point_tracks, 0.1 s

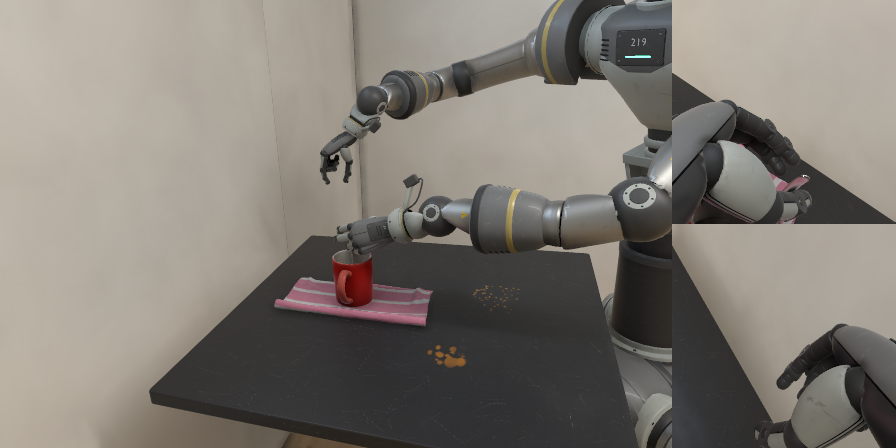R 1 -109 1261, 7 94 33, -99 10 -7, 19, tips 13 18 105, 13 61 105, 5 36 62, -8 34 55, -18 33 51. L 28 18 1046, -36 14 92, 90 -20 38, 20, tips 13 -23 105, 20 -55 105, 6 -56 105, -8 -34 55, -18 -33 49. Camera 505, -6 -94 -33
0: (332.1, 128.7, 1.221)
1: (343.4, 177.4, 1.262)
2: (327.6, 178.8, 1.260)
3: (0.013, 0.018, 0.105)
4: (0.013, 0.061, 0.105)
5: (0.005, 0.036, 0.062)
6: (-0.008, 0.034, 0.055)
7: (-0.018, 0.033, 0.051)
10: (374.7, 223.8, 0.935)
11: (357.7, 229.9, 1.053)
12: (340.1, 234.1, 1.038)
13: (0.013, -0.023, 0.105)
14: (0.020, -0.055, 0.105)
15: (0.006, -0.056, 0.105)
16: (-0.008, -0.034, 0.055)
17: (-0.018, -0.033, 0.049)

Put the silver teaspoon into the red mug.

0: (332.1, 128.8, 1.221)
1: (343.5, 177.5, 1.262)
2: (327.5, 179.0, 1.260)
3: (0.013, 0.017, 0.105)
5: (0.005, 0.037, 0.062)
10: (375.3, 222.9, 0.932)
11: (358.1, 229.1, 1.050)
12: (340.6, 233.2, 1.035)
14: (0.020, -0.056, 0.105)
